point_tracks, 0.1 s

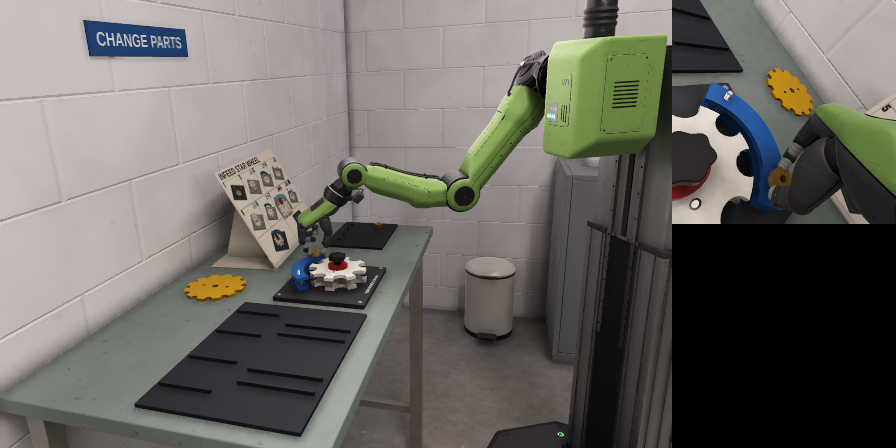R -54 68 1332, 3 92 39, -98 10 -16, 10, tips 14 28 124, 15 61 125, 7 44 72, -10 40 64. Base. Camera 512, -5 -96 -29
0: (311.6, 205.9, 1.285)
1: (319.6, 248.9, 1.334)
2: (308.0, 250.2, 1.330)
3: (0.014, 0.028, 0.124)
4: (0.015, 0.061, 0.125)
5: (0.007, 0.044, 0.072)
6: (-0.010, 0.040, 0.064)
base: (0.000, 0.000, 0.000)

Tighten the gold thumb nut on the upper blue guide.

0: (311.2, 204.2, 1.295)
1: (317.9, 248.8, 1.333)
2: (310.1, 249.3, 1.332)
3: (0.020, 0.064, 0.108)
4: (0.022, 0.027, 0.106)
5: (0.007, 0.044, 0.070)
6: (-0.010, 0.040, 0.061)
